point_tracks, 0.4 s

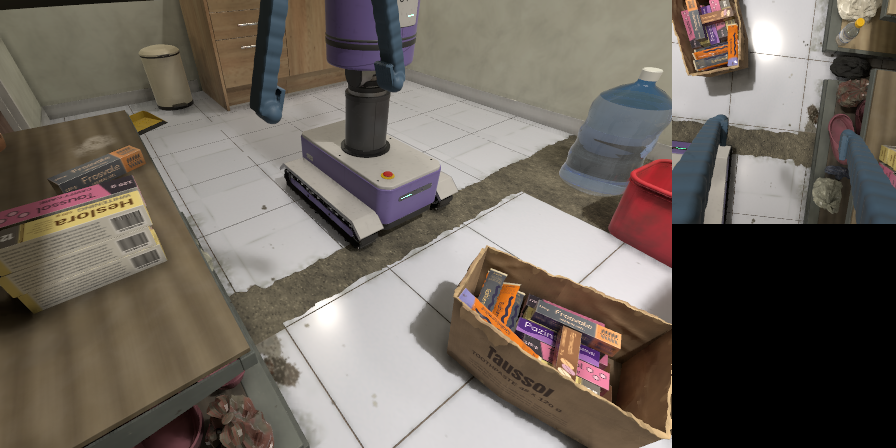R -2 -189 482, 1 77 63, -82 37 -43, 190. Camera 825, -1 -78 -63
0: (332.3, -4.1, 0.406)
1: (387.5, 81.8, 0.528)
2: (268.9, 110.4, 0.437)

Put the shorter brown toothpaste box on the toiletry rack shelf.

0: (332.9, 26.2, 0.428)
1: (385.8, 102.2, 0.549)
2: (272.4, 133.3, 0.458)
